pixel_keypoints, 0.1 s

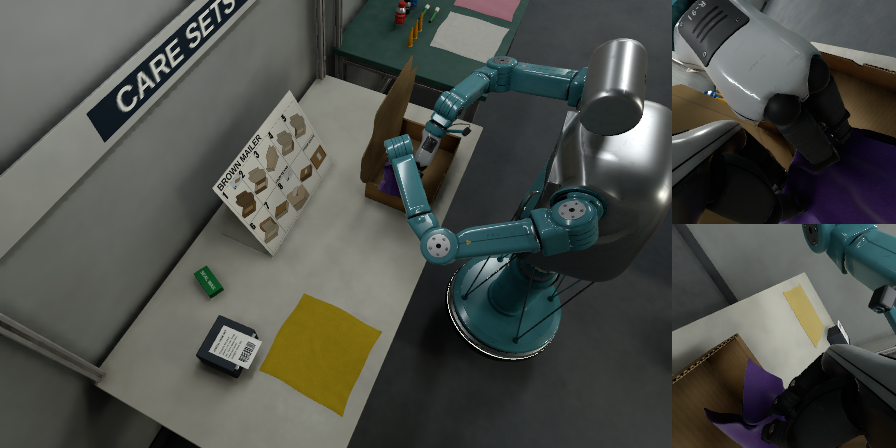R 245 -166 1396, -24 42 88, -43 76 -48, 0, tips 15 36 124, 21 48 125, 3 46 126. L 179 -189 1409, -23 42 88, -43 77 -48, 0, tips 18 -38 124, 18 -54 124, 5 -49 126. Base. Camera 1228, 0 -52 -85

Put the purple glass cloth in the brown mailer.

R595384529581413527579419527t504533484i498480489m502490493 L573373528557408526560402526t502468484i502518491m500512493 B500500500
